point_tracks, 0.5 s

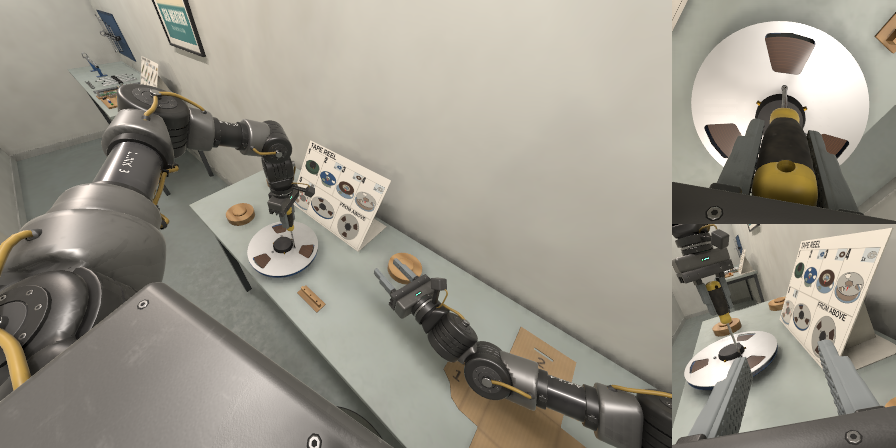R 139 120 636, -50 -56 66, 87 -36 35, 55. L -159 -11 800, 0 69 72, -34 68 -65, 33. Base. Head 30 46. Camera 752, 0 -69 -72
0: (419.8, 302.7, 0.557)
1: (375.7, 273.7, 0.624)
2: (397.7, 261.9, 0.649)
10: (282.0, 191.5, 0.713)
11: (283.9, 225.0, 0.782)
12: (291.3, 214.5, 0.817)
base: (0.000, 0.000, 0.000)
head: (0.522, 0.804)

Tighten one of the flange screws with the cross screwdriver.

0: (419.9, 302.9, 0.557)
1: (375.7, 273.7, 0.623)
2: (397.8, 261.9, 0.649)
10: (281.7, 190.8, 0.709)
11: (287.8, 221.3, 0.788)
12: (287.2, 217.1, 0.802)
